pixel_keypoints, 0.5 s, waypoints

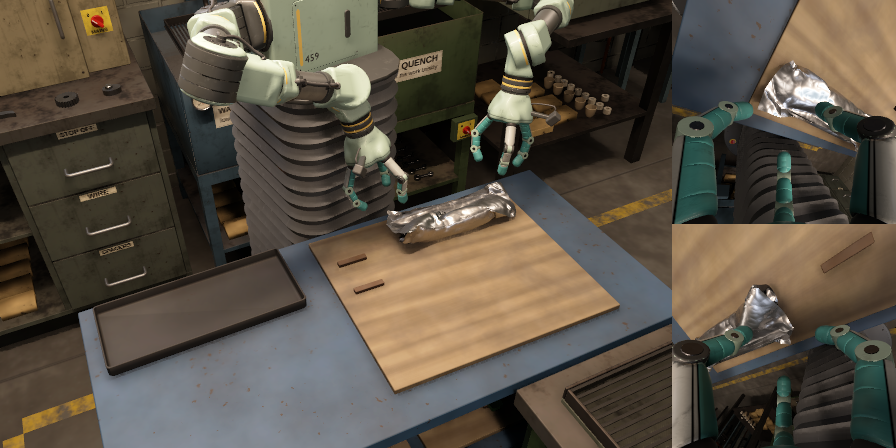R 95 -61 1332, 33 78 54, -73 -15 67, 77, tips 0 -47 146, 40 23 146, -40 23 147. L 347 -134 1404, -11 91 41, -10 40 -91, 77, tips 0 47 147, 40 -23 146, -40 -23 147. Camera 921, -4 -77 -64

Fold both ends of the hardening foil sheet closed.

R522395480571456492523464484t500495500i505503500m496503500 L690328491663416488671401493t500505500i505497500m496497500
